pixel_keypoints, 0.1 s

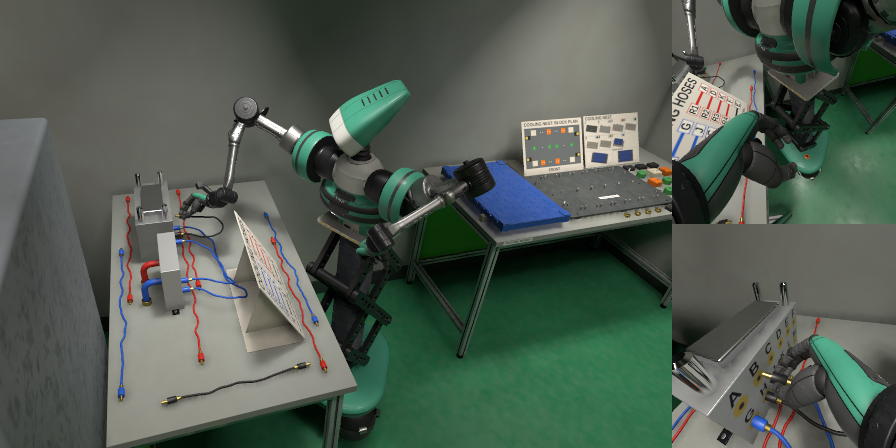R -589 -37 1942, -70 69 18, -40 -59 70, 13, tips 15 31 124, 23 58 126, 6 60 125, -10 43 56, -22 42 51. L 140 119 1540, 31 70 64, 51 44 -74, 29, tips 15 -25 124, 24 -69 125, 7 -68 125, -10 -40 66, -21 -39 60. Base. Camera 2093, 8 -82 -56

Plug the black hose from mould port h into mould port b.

R366453501346487501345483496t502514496i499492497m500495498r500500500l500500500 L534516500550563498539549502t500500500i500500500m500499500r500500500l500499499 B500500500
